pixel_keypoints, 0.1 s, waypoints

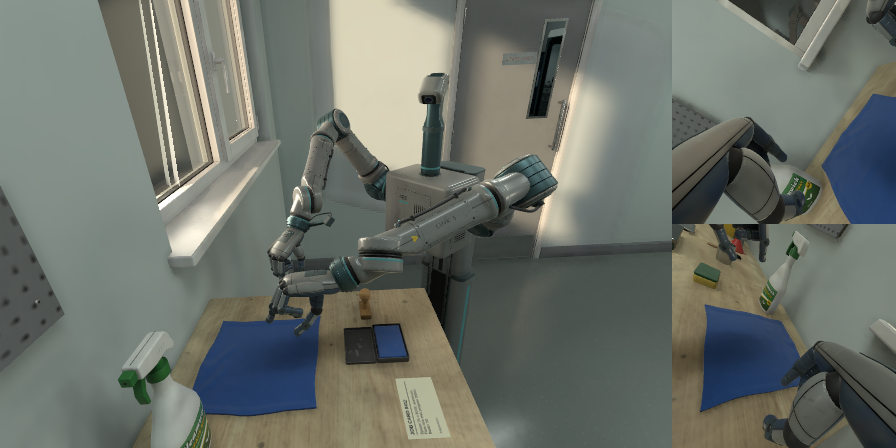R -121 148 866, 8 95 32, -67 29 -69, 22, tips 15 19 122, 15 76 123, 6 36 87, -8 31 78, -18 32 70. L -96 185 606, -41 90 13, 91 41 3, 22, tips 15 -19 122, 15 -76 123, 7 -36 87, -8 -31 78, -18 -32 70. Camera 1497, -5 -91 -42

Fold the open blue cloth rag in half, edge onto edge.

R448519500461575503447587496t500500500i500500500m500501500r500501500l500500501 L474561498458652499438639499t500500500i500500500m500500500r500500500l501500500
